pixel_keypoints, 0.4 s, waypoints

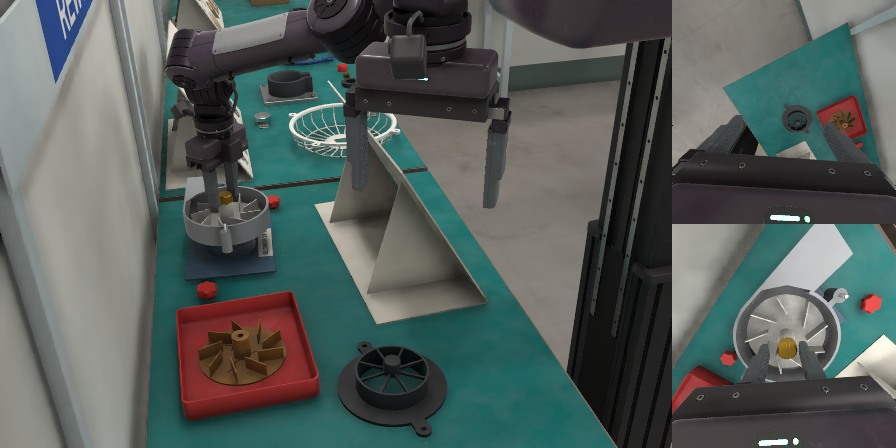R -203 -53 1331, 4 86 50, 55 -44 71, 39. L 79 -37 666, 4 86 50, -94 -14 32, 110. Base. Camera 1514, -4 -86 -50

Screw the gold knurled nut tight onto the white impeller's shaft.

R379363500386465499390444502 L589244500
